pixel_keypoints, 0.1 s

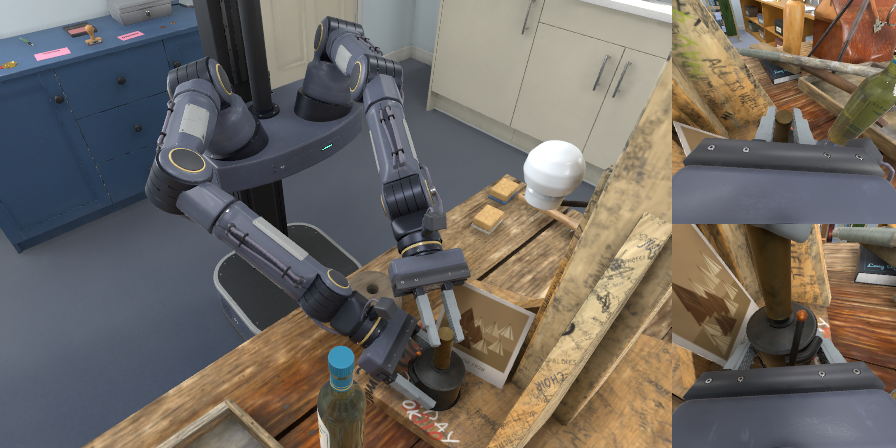R 162 250 742, 80 60 -3, -48 60 -64, 78. L 158 161 658, 19 90 -40, -98 17 -8, 24. Camera 748, -1 -74 -67

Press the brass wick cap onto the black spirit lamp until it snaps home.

R539662501607696500587765504 L589552506602669508615665506
